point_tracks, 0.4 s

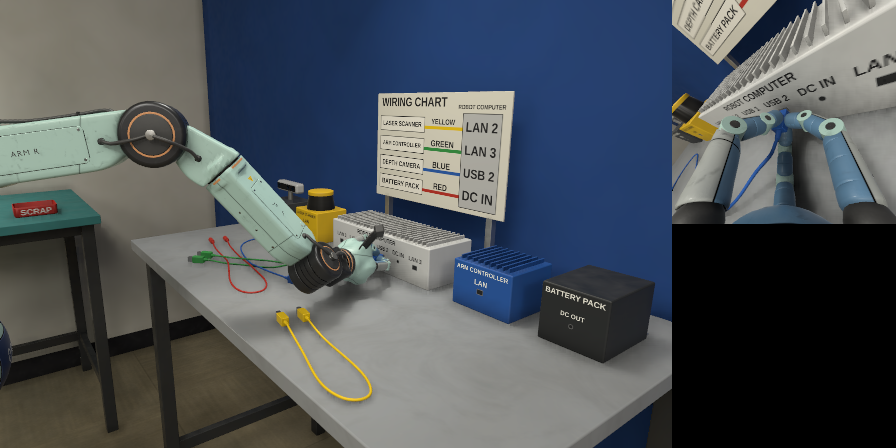R 90 75 1107, 51 -1 86, 24 96 -13, 5, tips 0 -10 145, 6 6 144, -11 8 145. Base. Camera 381, 0 -97 -24
0: (349.3, 261.1, 1.004)
1: (373.9, 251.3, 1.108)
2: (376.8, 262.3, 1.105)
3: (0.000, -0.010, 0.145)
4: (0.006, 0.006, 0.144)
5: (-0.011, 0.008, 0.145)
base: (0.000, 0.000, 0.000)

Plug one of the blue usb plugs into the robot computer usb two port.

0: (351.7, 260.1, 1.010)
1: (375.7, 249.8, 1.116)
2: (378.9, 262.2, 1.112)
3: (0.000, 0.010, 0.133)
4: (-0.012, -0.009, 0.130)
5: (0.008, -0.010, 0.129)
